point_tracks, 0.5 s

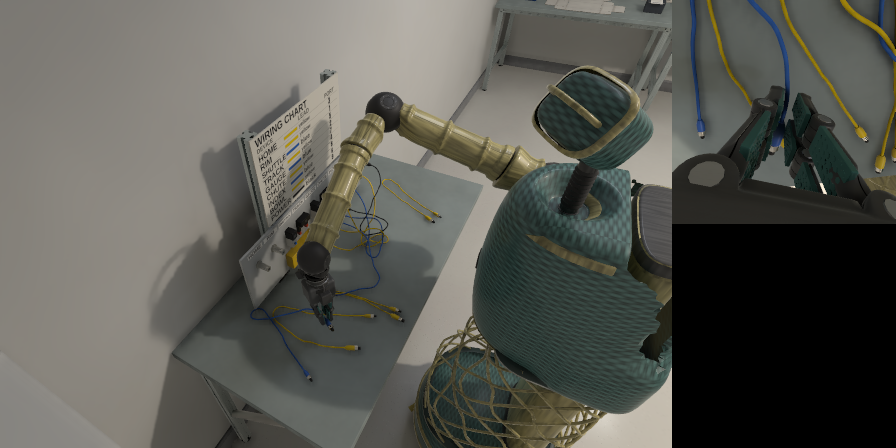R -38 264 1199, 9 77 63, 87 -37 33, 13. Base. Camera 1109, -5 -71 -70
0: (317.6, 285.4, 1.123)
1: (317.4, 315.2, 1.194)
2: (327.1, 310.3, 1.204)
base: (0.000, 0.000, 0.000)

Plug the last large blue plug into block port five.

0: (338.9, 248.0, 1.206)
1: (336.0, 275.6, 1.283)
2: (344.3, 276.4, 1.280)
